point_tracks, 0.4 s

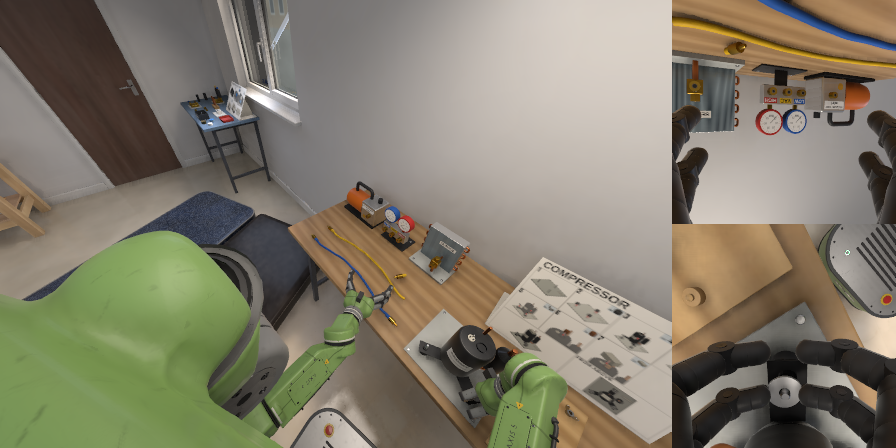R 393 494 612, 1 74 67, -99 9 -9, 16, tips 18 -16 130, 18 16 130, -18 18 131, -18 -18 131. L 119 212 789, 44 -36 82, -89 -31 34, 126, tips 18 71 147, 18 -71 147, -18 -71 147, -18 71 146. Base. Camera 822, 0 -72 -69
0: (500.3, 394.1, 0.531)
1: (484.9, 402.9, 0.614)
2: (472.6, 405.0, 0.610)
3: (0.018, -0.016, 0.130)
4: (0.018, 0.016, 0.130)
5: (-0.018, 0.018, 0.131)
6: (-0.018, -0.018, 0.131)
10: (356.6, 305.7, 0.690)
11: (349.9, 275.1, 0.813)
12: (388.8, 291.6, 0.764)
13: (0.018, 0.071, 0.147)
14: (0.018, -0.071, 0.147)
15: (-0.018, -0.071, 0.147)
16: (-0.018, 0.071, 0.146)
base: (0.000, 0.000, 0.000)

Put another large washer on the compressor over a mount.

0: (497.8, 394.9, 0.539)
1: (482.9, 403.4, 0.622)
2: (470.7, 405.6, 0.619)
4: (0.018, 0.016, 0.131)
5: (-0.018, 0.000, 0.121)
6: (-0.018, -0.001, 0.122)
10: (356.6, 305.7, 0.690)
11: (349.9, 275.1, 0.813)
12: (388.8, 291.6, 0.765)
